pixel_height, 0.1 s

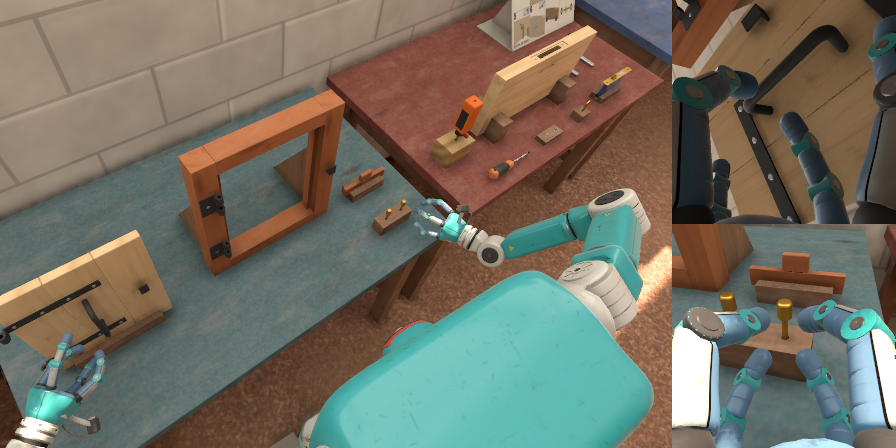R 343 990 715, -78 14 61, 50 71 49, 29, tips 0 -21 123, 21 0 123, 0 21 123, -21 0 123. L -377 898 275, 23 -1 97, -1 100 1, 126, tips 0 74 123, 31 0 123, 0 -73 123, -5 0 122. Camera 1078, 9 83 55, 99 -11 0

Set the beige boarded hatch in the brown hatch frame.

R420211086501499498499t500500500i500500500m500500500r500500500 L079351177499499498500i500500500r500500500
